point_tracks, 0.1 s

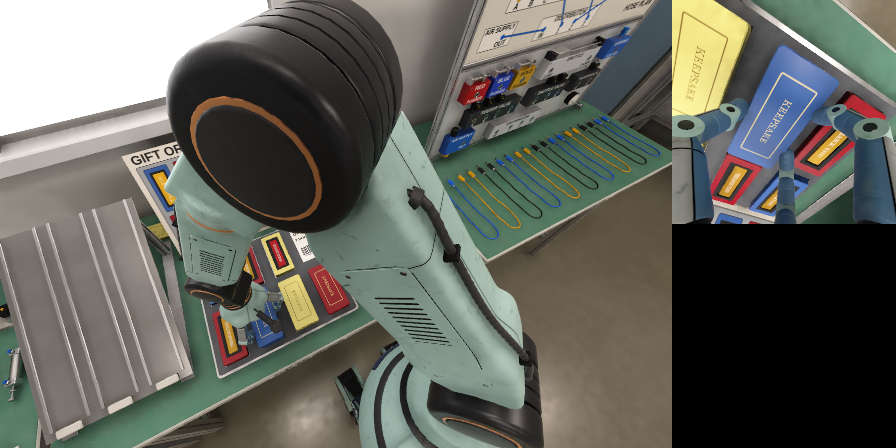R -187 217 637, 1 55 83, -89 38 -24, 67, tips 0 -48 147, 31 22 146, -31 22 146. Base. Head -28 56. Camera 1516, 0 -56 -83
0: (240.4, 299.3, 0.537)
1: (273.1, 307.2, 0.648)
2: (237.6, 324.1, 0.627)
3: (0.000, -0.048, 0.147)
4: (0.031, 0.022, 0.146)
5: (-0.031, 0.022, 0.146)
base: (0.000, 0.000, 0.000)
head: (-0.490, 0.977)

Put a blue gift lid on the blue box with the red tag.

0: (240.8, 299.5, 0.539)
1: (270.0, 308.8, 0.648)
2: (240.7, 322.7, 0.630)
3: (0.000, -0.037, 0.146)
4: (0.032, 0.016, 0.146)
5: (-0.031, 0.016, 0.146)
